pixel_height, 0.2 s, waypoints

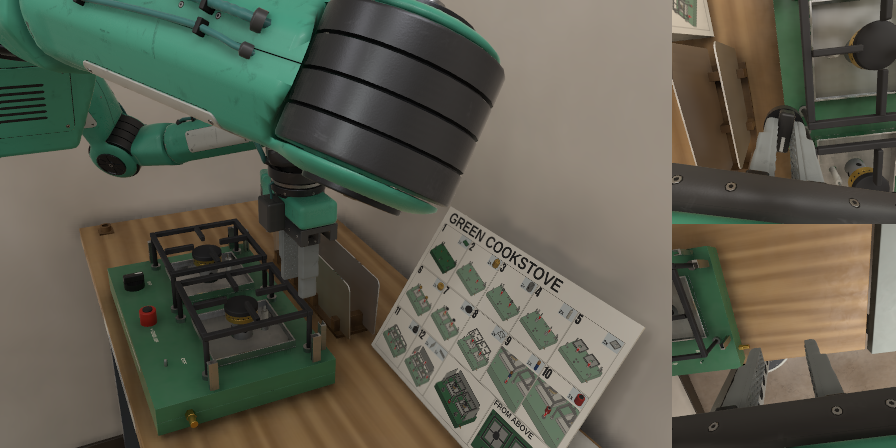R -36 395 685, 0 100 0, 48 0 -88, 40. L -65 514 1047, 2 99 -13, -98 0 -17, 13. Base. Camera 717, 1 42 91, 100 -3 0

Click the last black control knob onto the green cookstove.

R298277321 L280238203500516500487 B500500500
